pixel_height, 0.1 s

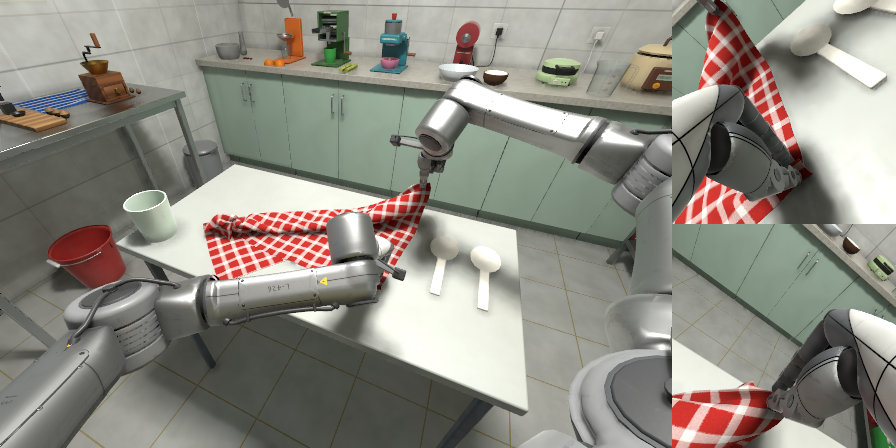R 237 404 672, 3 100 8, 40 -8 91, 0, tips 17 41 134, 18 56 136, 7 48 68, -11 47 60. L 91 517 432, 0 100 0, -48 0 -88, 0, tips 17 -42 135, 18 -58 136, 7 -47 78, -11 -44 70. Head -21 39. Camera 533, 0 63 77, 100 0 0

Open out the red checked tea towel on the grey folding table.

R423181129500500500501t506543475i510457472m500500500r499499501 L375279013500500500500t502483494i503517494m500500498r500500497
